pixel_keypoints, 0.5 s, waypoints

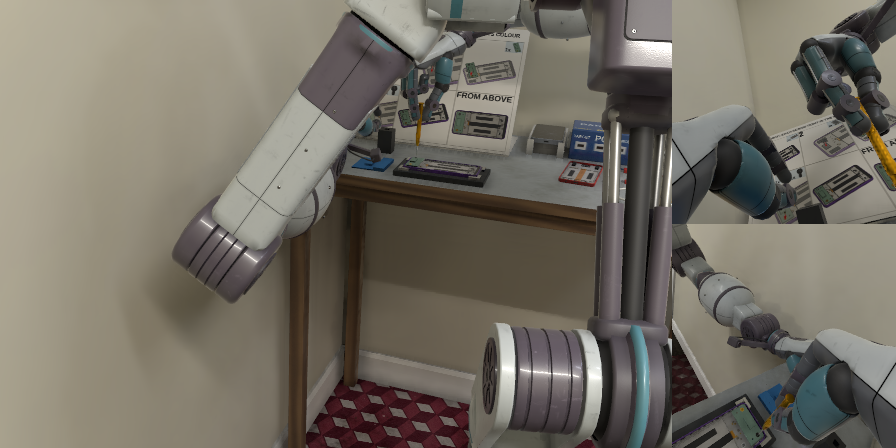R 173 -232 1462, -12 96 25, -97 -6 -23, 0, tips 22 46 153, 25 67 155, 9 56 78. L 85 -233 1549, 43 5 90, 1 100 -6, 0, tips 22 -45 154, 25 -71 155, 9 -55 93. Base. Camera 1254, 3 -93 -37

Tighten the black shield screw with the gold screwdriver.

R587240500586329502578330494t504518494i503482493m500500500 L515324500538348500537331500t500500500i500500501m500499500 B500500500
